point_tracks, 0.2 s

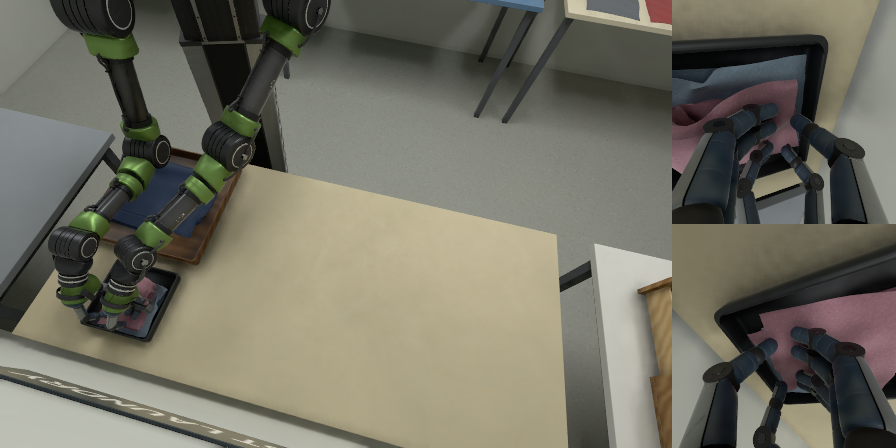R -634 236 966, 10 62 78, 47 -72 51, 14, tips 0 -16 145, 12 16 147, -12 14 147. L -570 257 949, -29 63 72, -33 64 -69, 13, tips 0 16 145, 12 -14 146, -12 -15 147. Base. Camera 1016, 3 -47 -88
0: (77.4, 287.7, 0.873)
1: (101.7, 313.4, 0.958)
2: (111.4, 303.1, 0.975)
3: (0.000, -0.016, 0.145)
4: (0.012, 0.016, 0.147)
5: (-0.012, 0.014, 0.147)
10: (119.2, 296.1, 0.862)
11: (121.3, 322.3, 0.937)
12: (130.4, 312.2, 0.960)
13: (0.000, 0.016, 0.145)
14: (0.012, -0.014, 0.146)
15: (-0.012, -0.015, 0.147)
base: (0.000, 0.000, 0.000)

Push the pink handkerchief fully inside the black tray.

0: (77.4, 288.2, 0.872)
1: (101.6, 313.9, 0.957)
2: (111.4, 303.5, 0.974)
5: (-0.012, 0.015, 0.147)
10: (118.8, 296.9, 0.862)
11: (120.8, 323.2, 0.936)
12: (130.1, 313.0, 0.960)
13: (0.000, 0.015, 0.145)
14: (0.012, -0.015, 0.146)
15: (-0.012, -0.014, 0.146)
